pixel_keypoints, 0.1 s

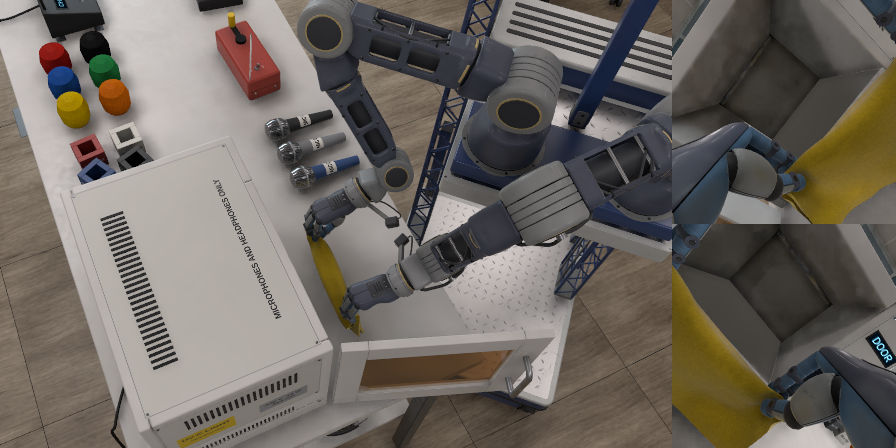R -41 22 1476, -39 58 72, -83 11 -54, 4, tips 13 26 105, 18 42 105, 4 43 106, -10 39 102. L 26 167 1394, -40 57 72, 85 -8 53, 3, tips 12 -28 105, 18 -44 106, 3 -44 107, -11 -39 102. Camera 1395, 5 -50 -87

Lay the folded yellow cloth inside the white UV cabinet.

R496473489472526484465527485t502525490i497485493m500492495r500500500 L534590491507638485500640487t503474489i497516493m501509495r500500500
